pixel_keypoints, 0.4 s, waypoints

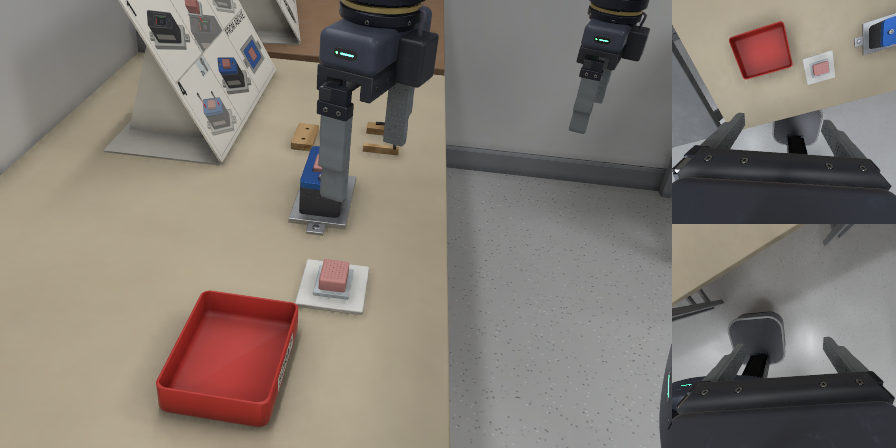R 339 -156 923, -6 84 54, 48 -46 75, 110. L 27 -59 598, -6 84 54, 47 -46 75, 110. Base. Camera 521, 6 -84 -54

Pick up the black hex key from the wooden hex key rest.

R775191498 L543191497 B504494506
